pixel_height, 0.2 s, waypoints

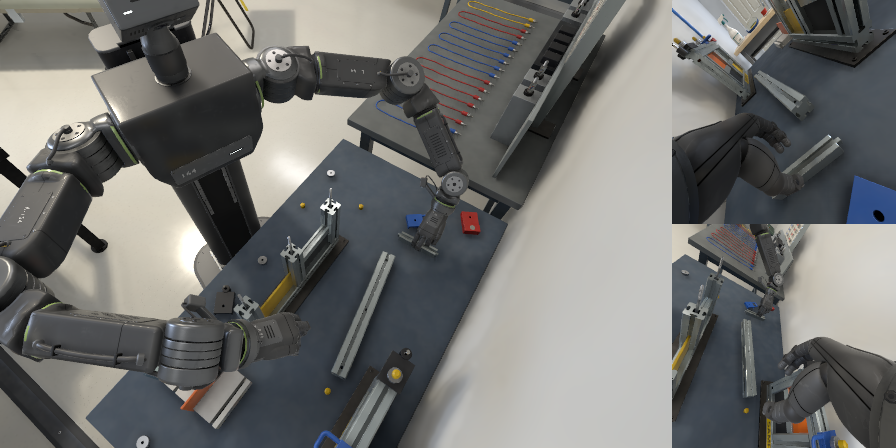R -79 623 141, 0 100 0, 90 0 44, 45, tips 13 10 104, 20 68 106, 5 68 106, -8 34 56, -18 33 50. L 271 912 494, 0 100 0, 52 0 85, 38, tips 13 -14 105, 20 -64 105, 6 -64 105, -9 -34 55, -18 -33 50. Base. Camera 965, 2 86 51, 100 -2 0

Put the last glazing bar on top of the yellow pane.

R279337342500500500501t500500500i500501500m500501500r499500500l500500499 L419239042t500500500i500500500m500500500l500500500 B500500500
